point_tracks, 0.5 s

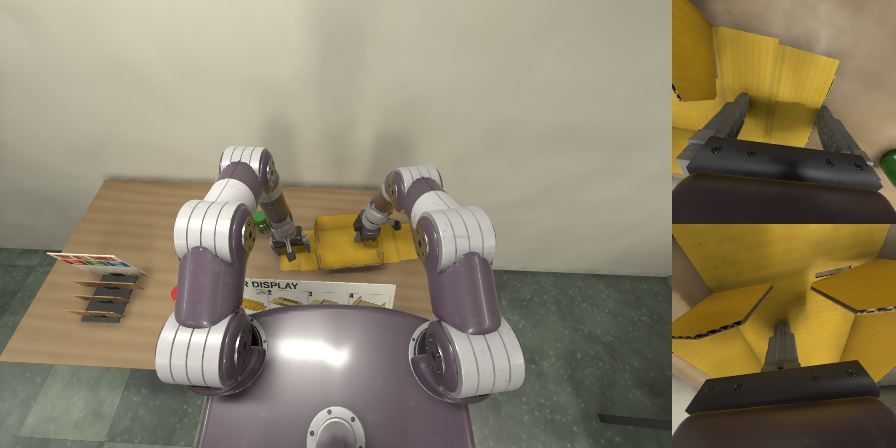R 81 54 1009, -26 51 82, 10 86 -50, 0. L -149 90 988, 5 50 87, -99 11 0, 94. Base. Camera 915, 0 -51 -86
0: (369.7, 220.8, 0.911)
1: (357.4, 235.7, 1.014)
2: (358.1, 240.6, 1.004)
10: (285.4, 232.6, 0.885)
11: (276.3, 250.4, 0.988)
12: (308.6, 246.9, 0.988)
base: (0.000, 0.000, 0.000)

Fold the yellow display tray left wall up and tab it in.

0: (369.4, 222.7, 0.920)
1: (357.0, 237.2, 1.023)
2: (357.7, 242.1, 1.013)
10: (286.5, 229.4, 0.872)
11: (277.4, 248.0, 0.975)
12: (310.1, 244.2, 0.975)
